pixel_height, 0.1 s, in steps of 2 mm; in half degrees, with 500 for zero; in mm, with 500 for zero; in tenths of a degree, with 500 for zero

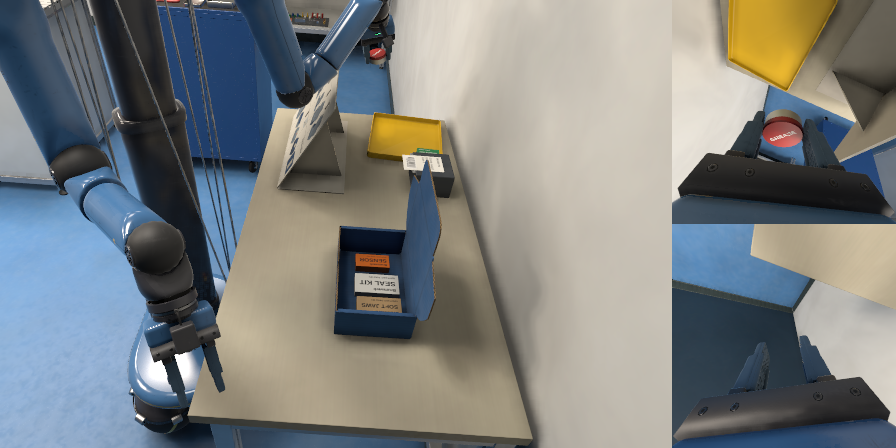R -164 645 338, 28 82 -50, 88 0 48, 44. L 155 517 1339, 16 90 41, -97 21 -8, 53. Base. Camera 1677, 4 67 75, 100 -6 0

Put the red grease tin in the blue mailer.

R200388516 L374065578505516501490 B500500500
